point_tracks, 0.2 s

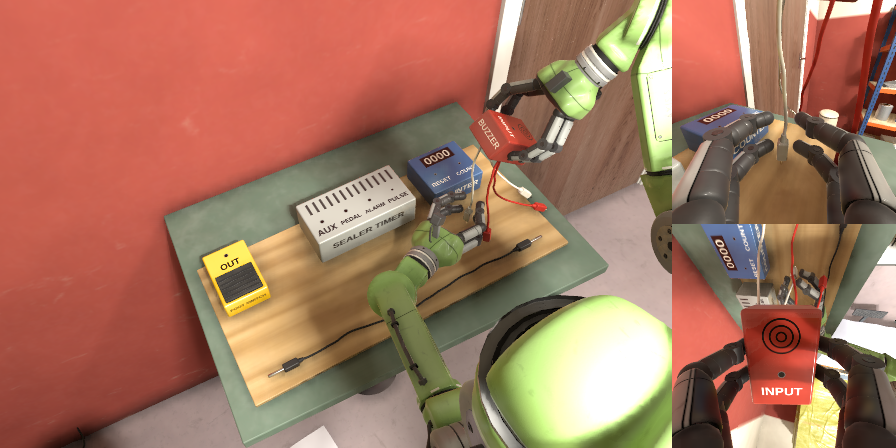R 283 -143 918, -60 54 58, 39 84 -38, 63, tips 18 -41 146, 18 38 146, -18 37 146, -18 -42 146. L 253 -29 1075, 63 -60 50, 78 46 -42, 22, tips 19 19 147, 18 -19 147, -18 -19 147, -18 19 146. Base. Camera 956, -8 -60 -80
0: (569.8, 85.6, 0.848)
1: (495.1, 116.3, 0.934)
2: (520.7, 156.0, 0.902)
3: (0.018, -0.041, 0.146)
4: (0.018, 0.038, 0.146)
5: (-0.018, 0.037, 0.146)
6: (-0.018, -0.042, 0.146)
10: (433.4, 246.6, 1.015)
11: (476.9, 212.8, 1.066)
12: (457.7, 202.9, 1.083)
13: (0.019, 0.019, 0.147)
14: (0.018, -0.019, 0.147)
15: (-0.018, -0.019, 0.147)
16: (-0.018, 0.019, 0.146)
base: (0.000, 0.000, 0.000)

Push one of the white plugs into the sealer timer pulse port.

0: (570.6, 84.8, 0.846)
1: (497.8, 119.0, 0.929)
2: (518.9, 151.6, 0.903)
3: (0.019, -0.011, 0.139)
4: (0.020, -0.006, 0.130)
5: (-0.016, -0.006, 0.130)
6: (-0.016, 0.001, 0.133)
10: (433.8, 246.2, 1.017)
11: (476.3, 212.0, 1.069)
12: (458.9, 203.1, 1.085)
13: (0.019, 0.016, 0.146)
14: (0.018, -0.015, 0.146)
15: (-0.018, -0.015, 0.146)
16: (-0.018, 0.016, 0.145)
